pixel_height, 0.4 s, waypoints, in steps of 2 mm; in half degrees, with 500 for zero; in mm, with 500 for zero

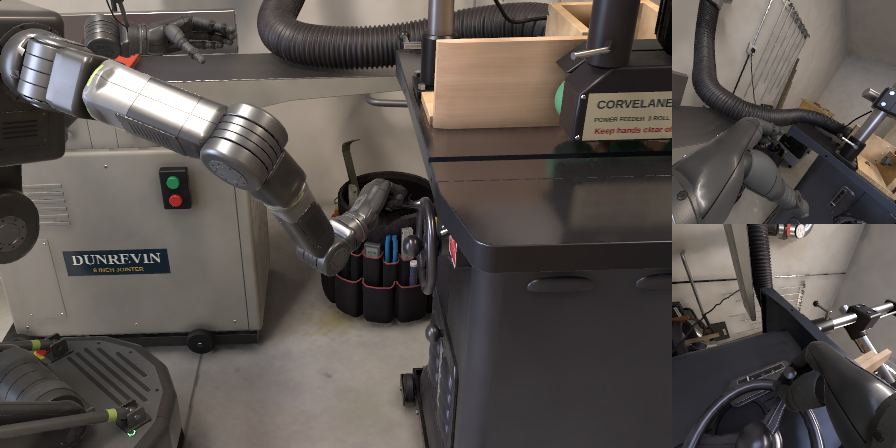R 120 667 1223, 85 36 38, -2 -71 71, 0, tips 21 44 122, 16 55 125, 7 43 68, -10 38 59, -21 38 54. L -256 424 1482, 89 32 -33, -41 22 -88, 96, tips 15 12 123, 21 -106 124, 4 -106 125, -13 -107 122, -28 -104 102. Camera 1368, -1 50 87, 100 2 0

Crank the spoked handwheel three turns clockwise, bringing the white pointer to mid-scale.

R410216357500501500501t497520490i502486495m500501502r500500500l501500500 L214044472500500500500
